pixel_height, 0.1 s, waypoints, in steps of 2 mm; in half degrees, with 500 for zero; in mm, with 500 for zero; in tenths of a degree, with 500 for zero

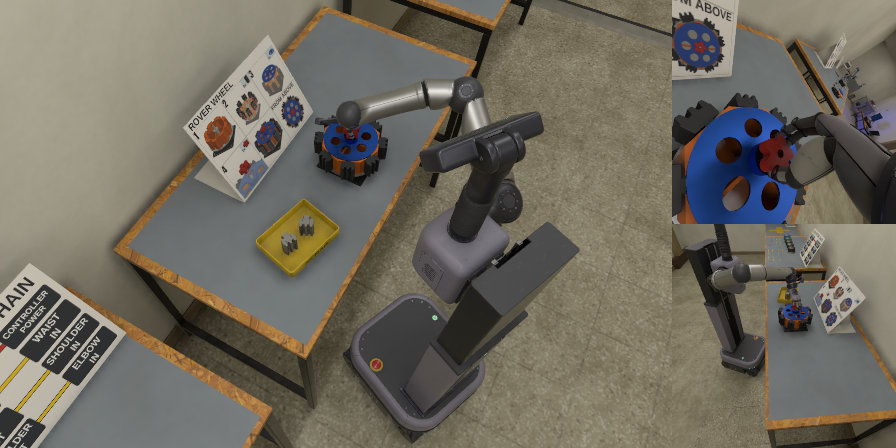R 54 1164 991, 0 100 0, 26 0 97, 29, tips 5 19 103, 21 64 105, 5 57 105, -8 37 47. Base. Camera 2104, 1 87 50, 100 -1 0

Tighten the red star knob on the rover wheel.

R350129470500499500485t512518496i498489498m499492497r500500500 B500500500
